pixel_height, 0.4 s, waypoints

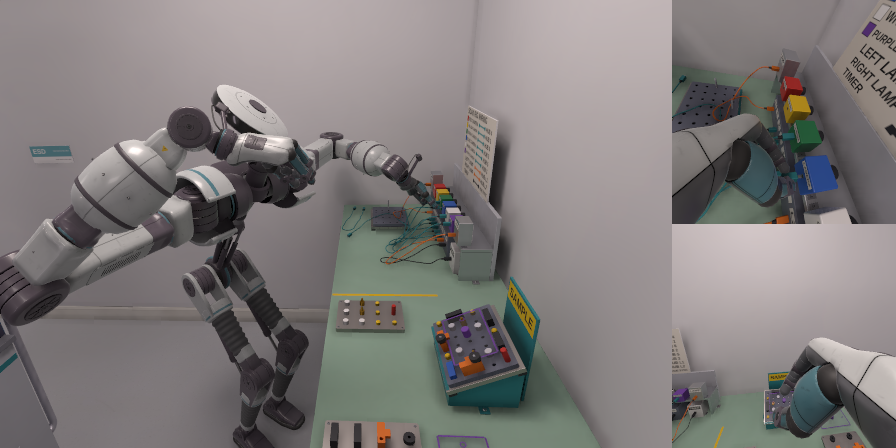R -88 262 863, 45 78 44, 86 -25 -43, 9, tips 21 37 153, 23 79 155, 9 54 92. L 390 610 1577, 67 67 -32, -6 -39 -92, 0, tips 24 -44 153, 24 -73 155, 9 -56 80. Base. Camera 786, -1 40 92, 100 4 0

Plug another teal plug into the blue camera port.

R300179524500500500501t500500500i500501500m500500500 L433205173501501501499t501494499i501506498m500500500 B500500500
